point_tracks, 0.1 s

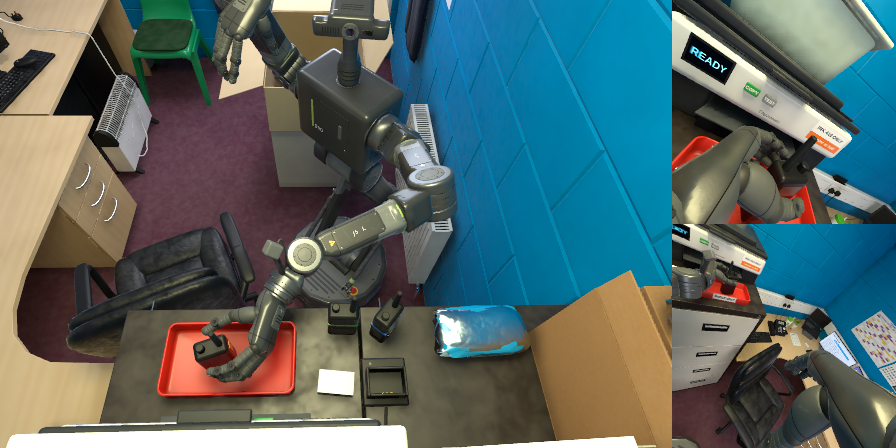R -169 -329 822, -2 52 85, -69 61 -39, 96, tips 15 -12 123, 21 106 124, 4 106 125, -13 107 122, -28 104 102. L -210 215 686, -92 39 4, -32 -79 53, 58, tips 15 -10 125, 22 -83 126, 4 -83 125, -12 -83 122, -27 -86 109. Camera 796, 2 -52 -85
0: (242.0, 4.6, 0.719)
1: (273.5, 49.8, 0.844)
2: (229.8, 75.6, 0.799)
3: (0.015, -0.012, 0.123)
4: (0.021, 0.106, 0.124)
5: (0.004, 0.106, 0.125)
6: (-0.013, 0.107, 0.122)
7: (-0.028, 0.104, 0.102)
10: (276.3, 322.0, 0.681)
11: (208.8, 328.0, 0.706)
12: (215.8, 371.5, 0.665)
13: (0.015, -0.010, 0.125)
14: (0.022, -0.083, 0.126)
15: (0.004, -0.083, 0.125)
16: (-0.012, -0.083, 0.122)
17: (-0.027, -0.086, 0.109)

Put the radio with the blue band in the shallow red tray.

0: (241.9, 4.6, 0.719)
1: (273.4, 49.9, 0.844)
2: (229.6, 75.6, 0.799)
10: (285.2, 315.7, 0.679)
11: (216.7, 325.4, 0.701)
12: (226.8, 368.4, 0.661)
16: (-0.012, -0.084, 0.122)
